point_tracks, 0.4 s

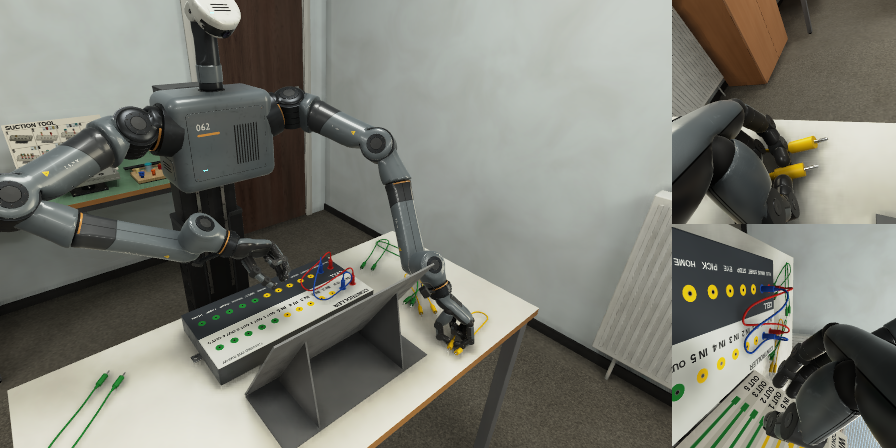R -147 138 1000, 62 78 -2, 51 -39 76, 24, tips 17 26 123, 25 67 125, 6 67 125, -13 40 66. L 302 316 1052, -16 96 24, -96 -20 19, 0, tips 17 -34 107, 25 -56 108, 6 -44 67, -13 -41 59. Base. Camera 763, 2 -89 -46
0: (246.1, 240.6, 1.003)
1: (270.3, 282.9, 0.983)
2: (281.4, 274.1, 1.017)
3: (0.017, 0.026, 0.123)
4: (0.025, 0.067, 0.125)
5: (0.006, 0.067, 0.125)
6: (-0.013, 0.040, 0.066)
10: (461.3, 302.0, 1.023)
11: (446.8, 342.9, 1.054)
12: (454.5, 344.9, 1.050)
13: (0.017, -0.034, 0.107)
14: (0.025, -0.056, 0.108)
15: (0.006, -0.044, 0.067)
16: (-0.013, -0.041, 0.059)
base: (0.000, 0.000, 0.000)

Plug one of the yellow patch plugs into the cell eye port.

0: (246.3, 240.9, 1.002)
1: (270.5, 283.1, 0.983)
2: (281.6, 274.4, 1.017)
4: (0.025, 0.068, 0.124)
6: (-0.013, 0.040, 0.067)
10: (458.6, 301.2, 1.029)
11: (443.7, 341.6, 1.060)
12: (451.5, 343.7, 1.056)
13: (0.018, -0.037, 0.106)
14: (0.025, -0.053, 0.107)
15: (0.006, -0.045, 0.065)
